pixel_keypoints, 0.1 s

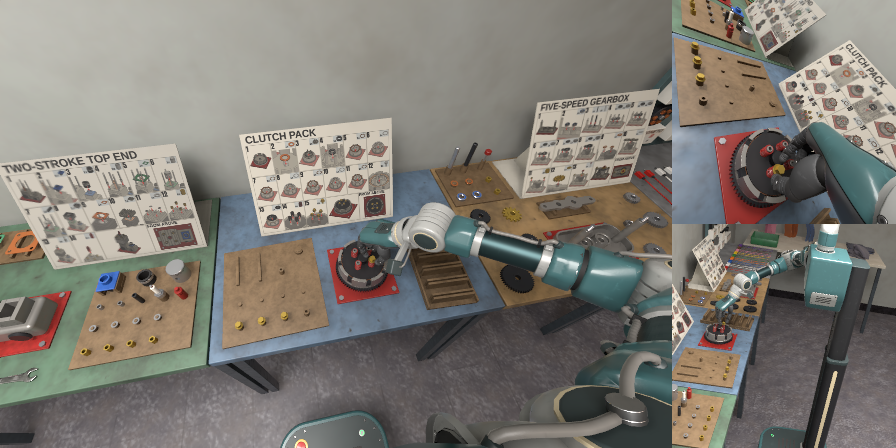R 90 84 719, 2 60 80, -80 -47 37, 10, tips 15 29 125, 15 64 126, 7 44 71, -10 40 63, -22 40 57. Base. Head -11 53. Camera 1528, 0 -60 -80

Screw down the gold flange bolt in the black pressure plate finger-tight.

R540505501540550505531545496t500500500i500500500m500500501r500500502l500500502 B500500500
